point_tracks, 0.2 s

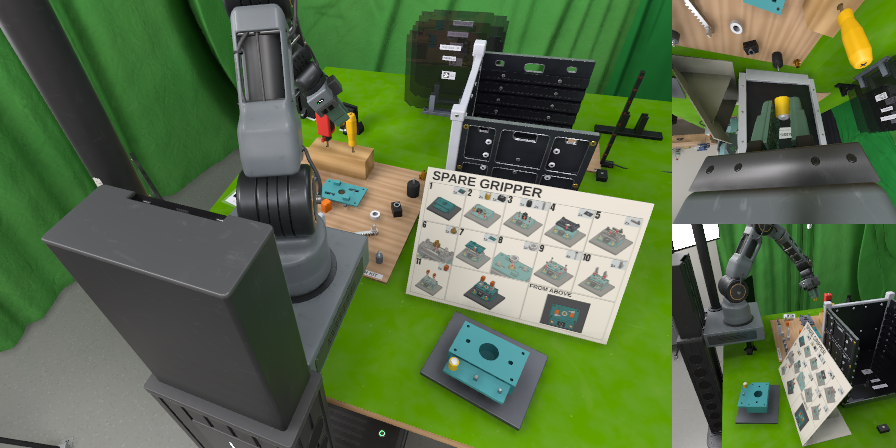R 11 -268 1072, 58 53 62, -10 -71 70, 17. Base. Camera 851, -7 -70 -71
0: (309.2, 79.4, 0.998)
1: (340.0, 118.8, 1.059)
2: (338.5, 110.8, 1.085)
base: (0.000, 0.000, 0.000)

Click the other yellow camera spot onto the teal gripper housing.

0: (320.6, 87.8, 0.970)
1: (350.4, 129.1, 1.028)
2: (351.1, 124.4, 1.042)
